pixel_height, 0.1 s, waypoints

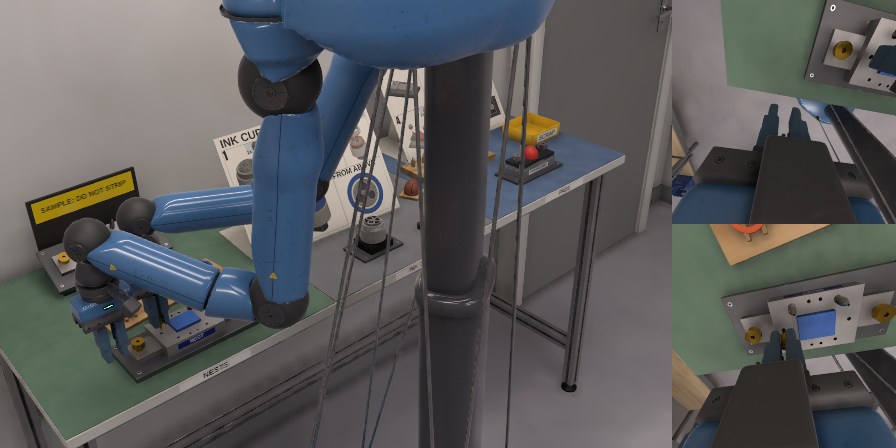R -389 894 1224, 1 100 0, 78 -1 63, 10. L -430 850 1074, 0 100 0, 78 0 63, 18. Base. Camera 968, -2 50 87, 100 5 0

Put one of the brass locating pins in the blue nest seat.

R158317072500500500490 L113350116500500500500 B500500500
